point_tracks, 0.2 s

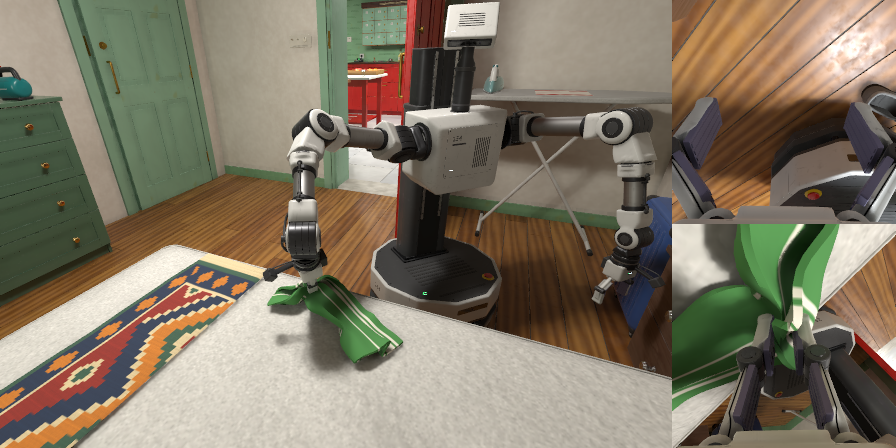R -68 159 916, 1 59 81, -43 -73 54, 13. L 856 231 1083, 3 89 45, -94 18 -28, 96. Camera 1122, -3 -89 -45
0: (305.9, 260.3, 0.819)
1: (312.0, 288.1, 0.908)
2: (307.1, 277.8, 0.925)
10: (621.1, 264.6, 1.029)
11: (594.6, 301.2, 1.066)
12: (621.2, 292.5, 1.099)

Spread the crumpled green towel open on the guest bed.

0: (306.0, 264.3, 0.824)
1: (311.6, 291.1, 0.913)
2: (307.6, 282.5, 0.928)
10: (621.1, 264.6, 1.029)
11: (594.6, 301.2, 1.066)
12: (621.1, 292.5, 1.100)
